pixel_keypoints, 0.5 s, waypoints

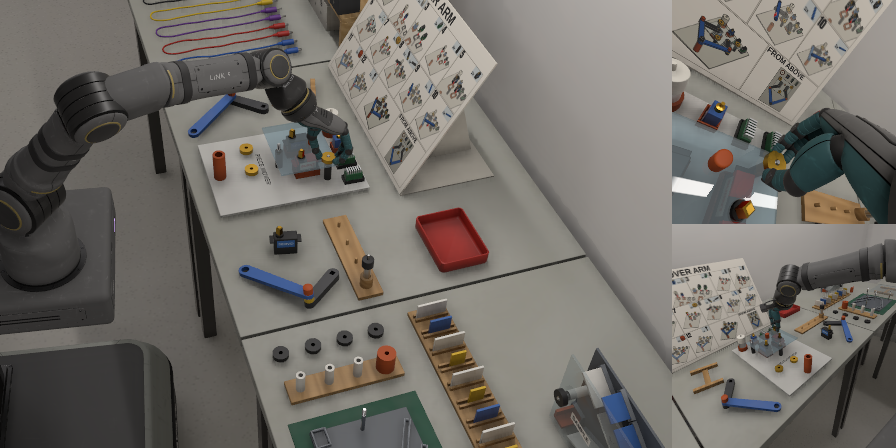R -13 -124 1639, -3 71 70, 100 8 -4, 18, tips 13 23 104, 18 54 106, 3 53 105. Camera 1134, 4 -71 -71

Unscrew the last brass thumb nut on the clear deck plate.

R493316500486398497497393503t500515495i499487496m500495498
